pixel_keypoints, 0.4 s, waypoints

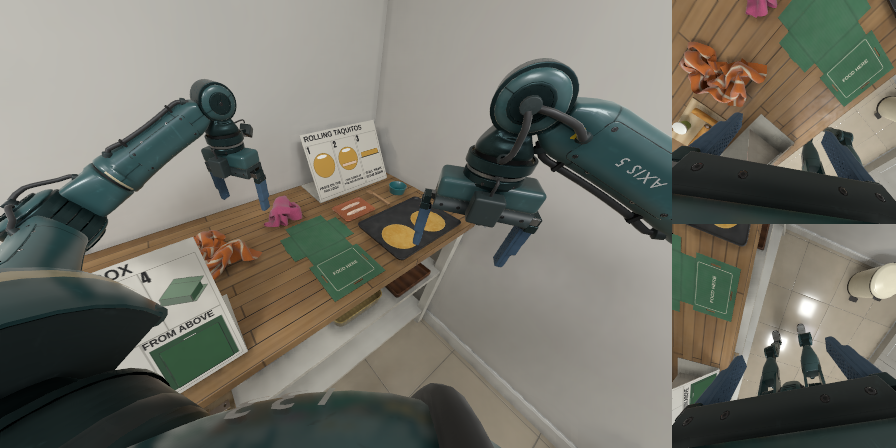R 192 35 355, 0 77 64, 92 25 -30, 110. L -219 -60 533, 0 77 64, 92 25 -30, 110. Base. Camera 583, 0 -77 -64

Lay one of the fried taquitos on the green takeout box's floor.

R652430499 L392387499 B493531470
